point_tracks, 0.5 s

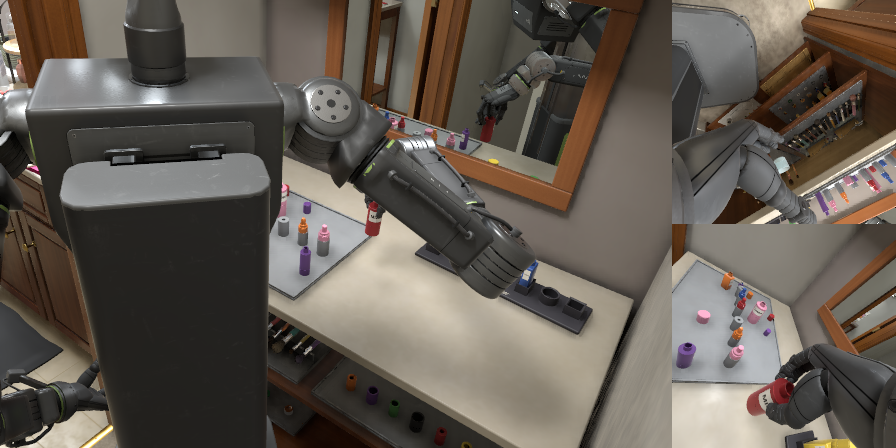R 84 -34 1192, -8 82 56, -32 -55 77, 25, tips 13 19 104, 20 57 105, 5 57 105, -8 34 48, -18 34 44. L -390 254 1017, 54 -61 58, -15 -75 -65, 81, tips 13 10 103, 18 -89 104, 3 -90 105, -11 -90 102, -24 -88 86. Base. Camera 1621, 8 -83 -56
0: (381.9, 157.2, 1.124)
1: (378.5, 212.9, 1.174)
2: (370.7, 201.7, 1.209)
3: (0.013, 0.019, 0.104)
4: (0.020, 0.057, 0.105)
5: (0.005, 0.057, 0.105)
6: (-0.008, 0.034, 0.048)
7: (-0.018, 0.034, 0.044)
10: (67.6, 415.5, 0.947)
11: (110.0, 345.4, 0.984)
12: (131.9, 377.7, 1.049)
13: (0.013, 0.010, 0.103)
14: (0.018, -0.089, 0.104)
15: (0.003, -0.090, 0.105)
16: (-0.011, -0.090, 0.102)
17: (-0.024, -0.088, 0.086)
base: (0.000, 0.000, 0.000)

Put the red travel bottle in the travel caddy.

0: (457.8, 165.1, 1.102)
1: (447.9, 219.8, 1.156)
2: (445.4, 211.9, 1.181)
3: (0.013, 0.032, 0.101)
4: (0.019, 0.049, 0.103)
5: (0.005, 0.051, 0.103)
10: (67.6, 415.6, 0.947)
11: (109.9, 345.4, 0.984)
12: (131.9, 377.8, 1.049)
